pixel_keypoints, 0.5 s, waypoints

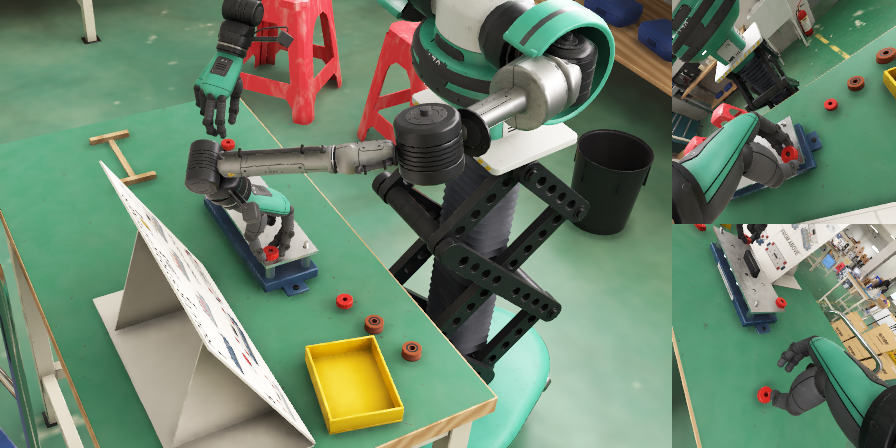R -217 -195 1810, -5 78 62, -41 55 -73, 36, tips 15 21 124, 24 73 125, 6 73 125, -10 40 66, -22 39 60. L -108 41 1510, -5 78 63, -81 33 -47, 16, tips 20 -28 124, 24 -62 127, 6 -57 124, -10 -43 56, -22 -42 51. Base. Camera 1053, 5 -78 -62

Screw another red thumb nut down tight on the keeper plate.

R389271513395341512386361513t500500500i500500500m500500500r500500500l500500500 L434450499428540501439534497t489482494i497517494m500504498r500501500l501501500 B500500500
